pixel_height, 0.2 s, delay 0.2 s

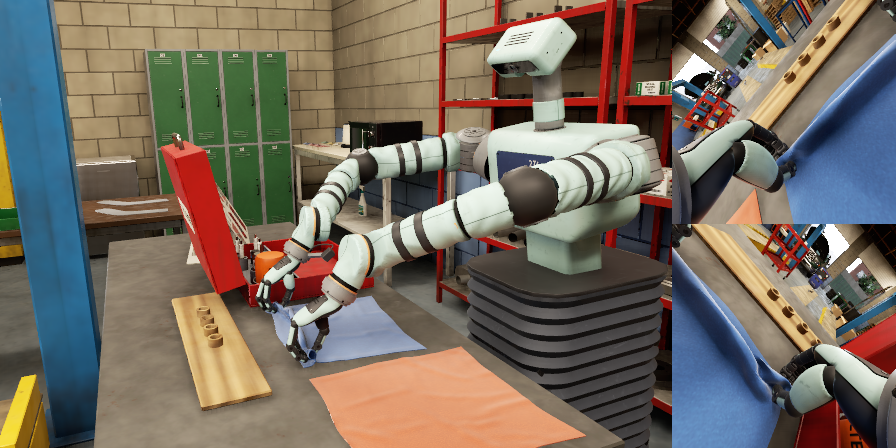R -139 438 1103, 0 100 0, -91 0 -41, 6, tips 14 36 99, 17 51 102, 3 59 103. L -59 438 878, 0 100 0, 96 0 29, 2, tips 14 -36 100, 17 -49 103, 4 -52 103. Base. Camera 448, -1 22 97, 100 3 0

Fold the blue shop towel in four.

R278307010500500500501t499496503i500499501m500496501 L310353009500500500510t499509504i500497502m500500502
